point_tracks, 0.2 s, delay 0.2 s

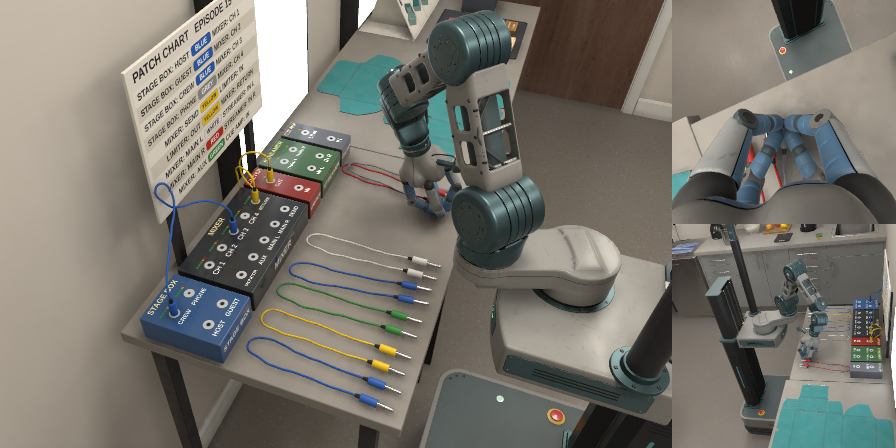R 227 -38 1335, 37 73 57, -93 29 23, 10, tips 0 -14 157, 14 0 157, 0 14 158, -14 0 157. Base. Camera 1758, 2 -73 -68
0: (422.2, 163.0, 1.266)
1: (444.4, 203.8, 1.332)
2: (431.4, 207.8, 1.338)
3: (0.000, -0.014, 0.157)
4: (0.014, 0.000, 0.157)
5: (0.000, 0.014, 0.158)
6: (-0.014, 0.000, 0.157)
base: (0.000, 0.000, 0.000)

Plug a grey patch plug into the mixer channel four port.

0: (426.0, 166.7, 1.258)
1: (448.3, 207.6, 1.323)
2: (435.2, 211.6, 1.330)
4: (0.014, 0.000, 0.158)
6: (-0.014, 0.000, 0.158)
